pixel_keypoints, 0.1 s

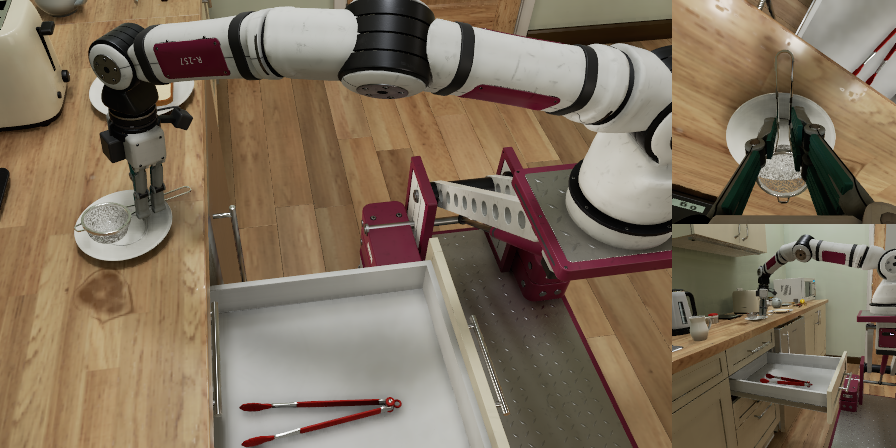R -296 -38 989, -10 72 69, 62 58 -52, 17. Camera 1055, 1 -67 -74

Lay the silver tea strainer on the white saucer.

R302374507308461502314472510
